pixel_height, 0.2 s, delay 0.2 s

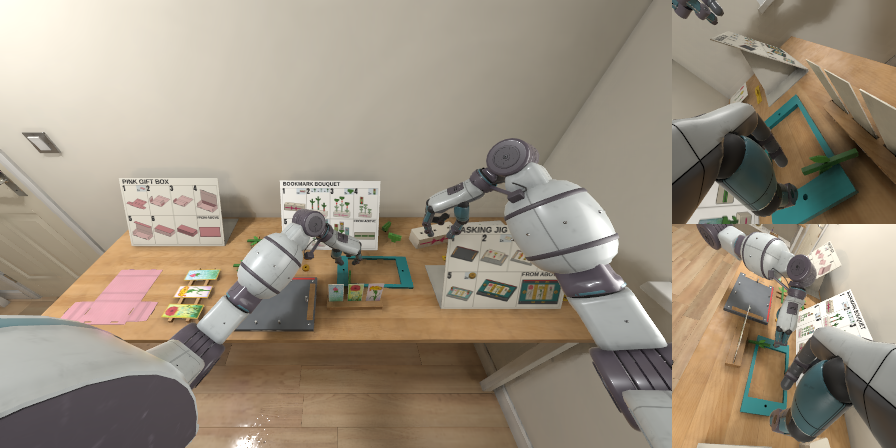R 312 463 482, 12 99 -5, -94 14 31, 17, tips 21 32 153, 23 84 155, 9 54 93. L 45 675 543, 7 98 17, -100 7 0, 14, tips 21 -34 153, 23 -82 155, 9 -55 93. Base. Head 19 42. Camera 751, 0 66 75, 100 0 0

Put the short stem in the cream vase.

R426227280494512502499t501500500i500499500m500499500 L347261076500500500501i500500500m500500499 B500500500
